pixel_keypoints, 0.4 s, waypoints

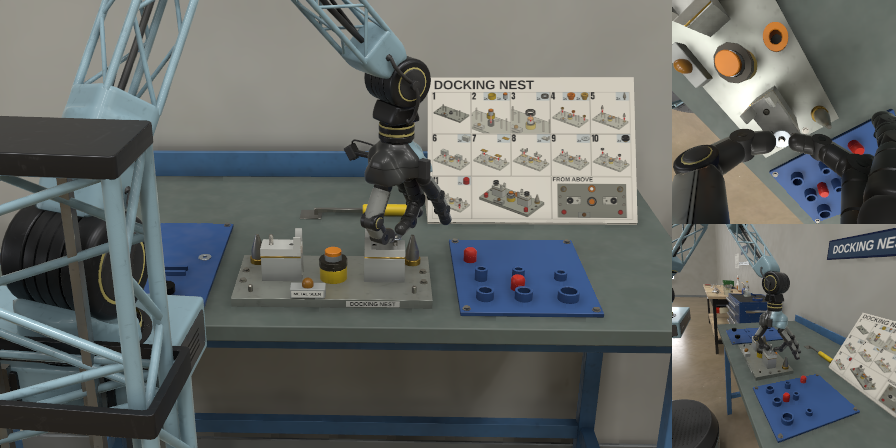R 103 21 1609, 1 92 39, 63 -31 71, 13, tips 0 -21 158, 30 112 167, 0 15 160, -30 112 166. Base. Camera 750, -1 -92 -40

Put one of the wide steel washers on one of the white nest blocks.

R558427502554527505561521499t500504498i500500501m500497499r500500500 B501500500
